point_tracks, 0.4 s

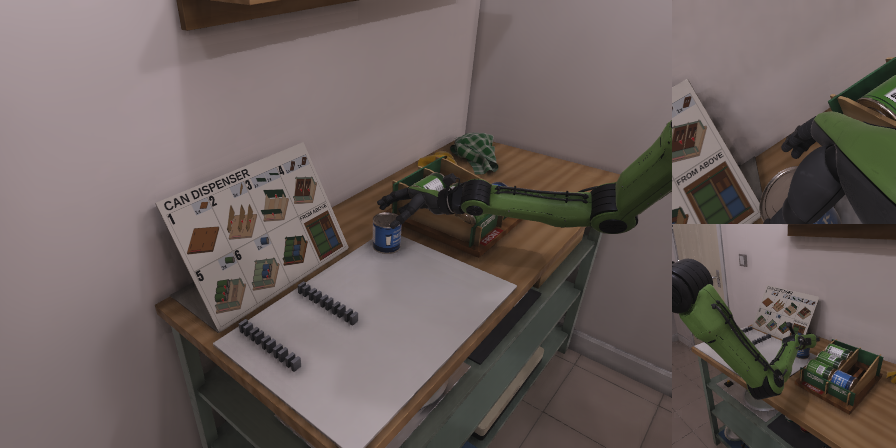R 135 -27 1264, -86 51 11, -19 -50 84, 92, tips 15 -7 124, 24 100 125, 6 100 125, -10 40 66. Base. Camera 1541, -2 -86 -52
0: (429.4, 188.3, 1.251)
1: (394.4, 223.6, 1.217)
2: (382.1, 202.3, 1.312)
3: (0.015, -0.007, 0.124)
4: (0.024, 0.100, 0.125)
5: (0.006, 0.100, 0.125)
6: (-0.010, 0.040, 0.066)
base: (0.000, 0.000, 0.000)

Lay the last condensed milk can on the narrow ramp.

0: (428.2, 202.1, 1.272)
1: (393.8, 237.1, 1.238)
2: (381.8, 215.3, 1.333)
5: (0.007, 0.100, 0.125)
base: (0.000, 0.000, 0.001)
